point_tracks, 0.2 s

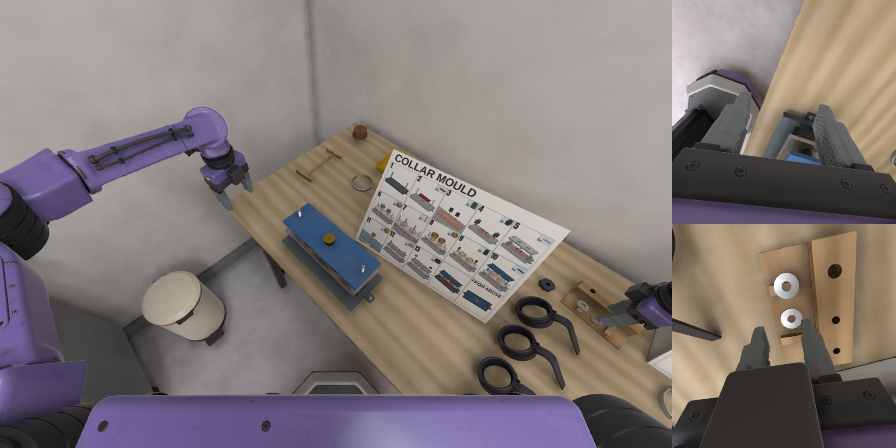R 676 223 636, -5 52 85, 82 -46 33, 36. L -264 -75 701, 0 58 82, 55 -68 48, 66. Base. Head 0 55. Camera 1513, 0 -57 -82
0: (668.4, 301.4, 0.533)
1: (606.9, 321.2, 0.626)
2: (617.6, 307.8, 0.645)
10: (220.7, 160.7, 0.603)
11: (248.2, 185.3, 0.722)
12: (224.9, 205.5, 0.680)
base: (0.000, 0.000, 0.000)
head: (0.000, 0.959)

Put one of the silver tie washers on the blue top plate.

0: (666.0, 296.1, 0.538)
1: (609.4, 319.8, 0.627)
2: (620.2, 306.4, 0.645)
10: (220.6, 160.8, 0.603)
11: (248.1, 185.3, 0.721)
12: (224.8, 205.5, 0.680)
